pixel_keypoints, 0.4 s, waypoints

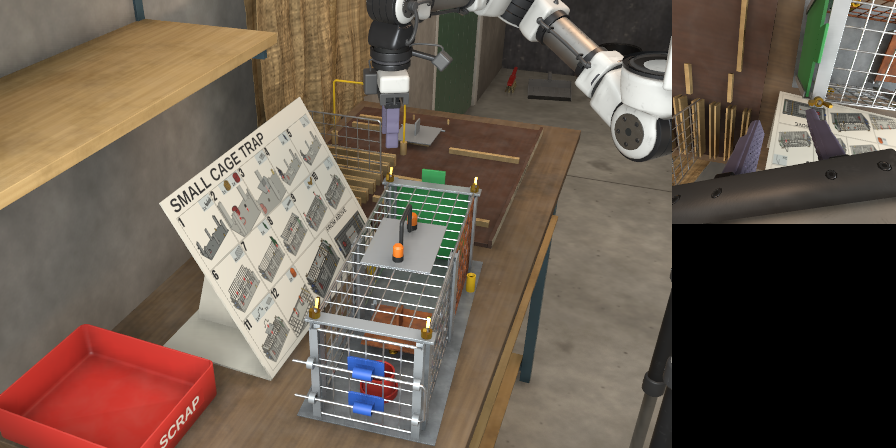R 93 -156 1258, 2 86 51, 5 51 -86, 50. Base. Camera 732, -2 -86 -51

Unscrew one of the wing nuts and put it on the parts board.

R555282465558373466549398467 B500500500
